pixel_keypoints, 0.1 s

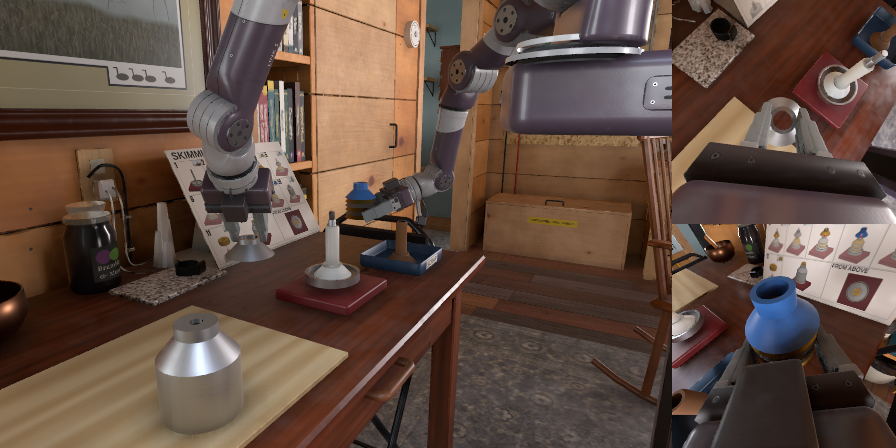R 69 -30 1170, -90 42 -13, -24 -22 95, 79. L -142 12 746, 1 63 78, 100 0 -1, 35. Base. Camera 1103, -1 -97 -23

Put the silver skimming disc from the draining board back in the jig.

R567452500530486505521475496 L429404539452481535425481535 B500500500
